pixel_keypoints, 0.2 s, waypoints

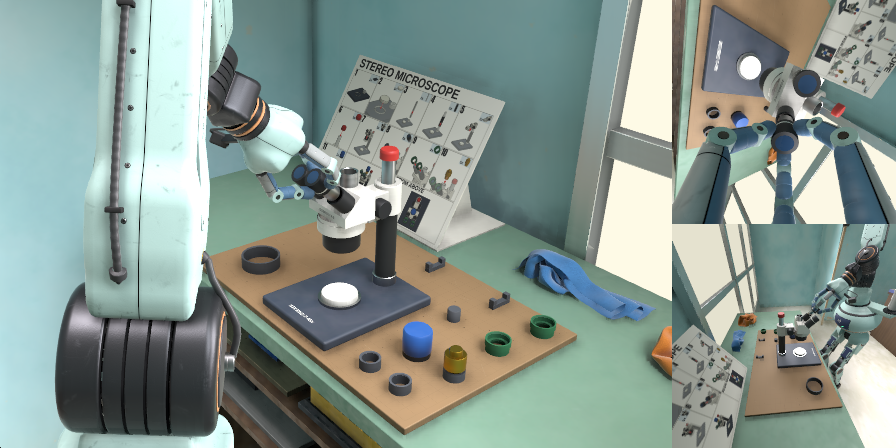R -28 -61 1101, 52 46 72, 66 -75 0, 24, tips 0 -19 145, 18 10 146, -18 10 146. Base. Camera 701, 1 -90 -44

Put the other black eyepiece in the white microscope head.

R441381519482459518495436518t500512495i481490490m520490489 B500500500
